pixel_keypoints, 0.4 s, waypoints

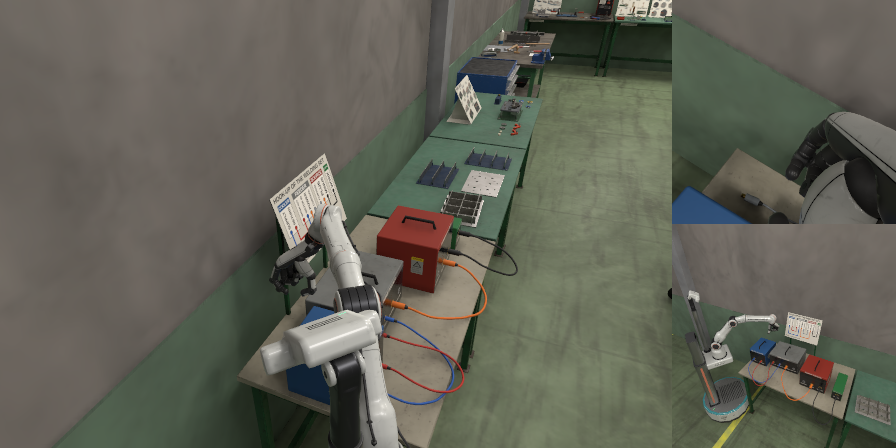R -132 233 1574, 9 95 29, -92 -3 39, 26, tips 23 34 154, 24 100 156, 9 62 105, -14 57 94, -30 56 85. Base. Camera 1318, -3 -85 -52

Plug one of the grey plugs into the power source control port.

R454554500465606500453604500t500500500i500500500m501500500r500500499l500500499 B542543483
